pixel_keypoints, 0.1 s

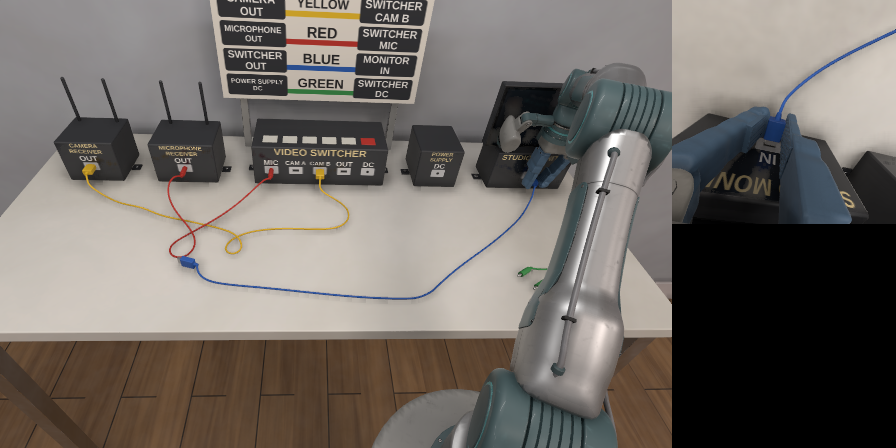R 490 -107 1023, -11 69 72, -99 -5 -10, 19. Base. Camera 637, 5 -73 -68

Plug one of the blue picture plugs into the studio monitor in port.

R715376501694435500687435502 B500500500
